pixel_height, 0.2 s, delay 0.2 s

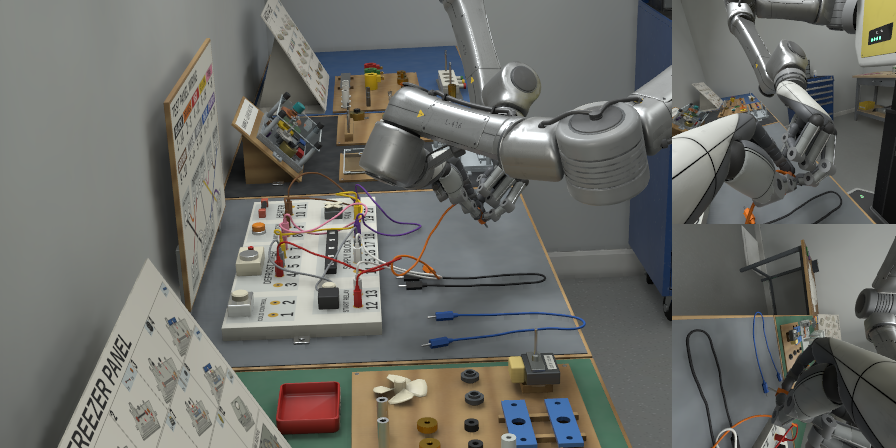R 197 612 1686, -60 77 -22, 35 1 -94, 0, tips 19 46 123, 18 68 124, 7 49 68, -11 47 61. L 187 595 1675, 53 83 17, -10 26 -96, 0, tips 17 -41 134, 17 -62 135, 7 -48 68, -11 -45 61. Base. Camera 734, -2 34 94, 100 5 0

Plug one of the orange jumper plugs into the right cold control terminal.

R478214122500500500507t498491500i499509500m500499503r500499503 L473207138500500500501t504465482i507535480m500500500r500498499 B500500500
